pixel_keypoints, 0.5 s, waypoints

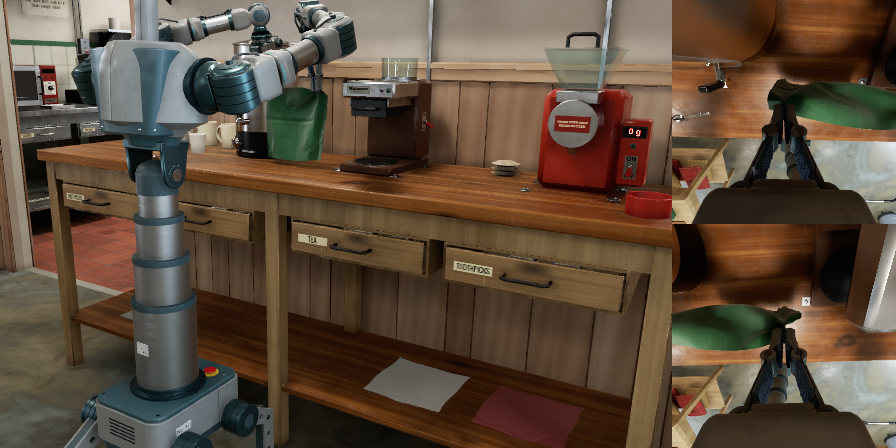R -61 -429 1930, 8 91 40, 86 14 -50, 2. L -225 -456 2028, 8 91 39, 86 14 -50, 0. Base. Camera 1226, 1 -97 -25

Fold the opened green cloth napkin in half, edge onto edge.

R484224517484281520493282518 L434225515443280515435280517 B500500500
